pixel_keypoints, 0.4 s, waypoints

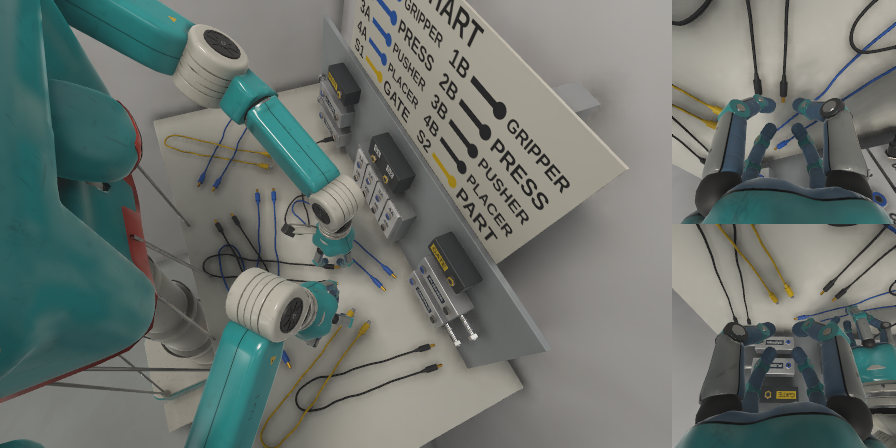R -11 153 584, 32 29 90, 31 -93 19, 30, tips 0 -22 123, 22 0 123, 0 21 123, -22 0 123. L -7 65 742, -4 48 88, -70 -64 32, 30, tips 0 22 123, 21 0 123, 0 -22 123, -22 0 123. Base. Camera 764, 9 -47 -88

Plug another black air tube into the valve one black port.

R464625500488656499497609501t500500499i501500500m500501500r499500500 L480526585481549574493567573t500500500i500500500m500500500r499500500
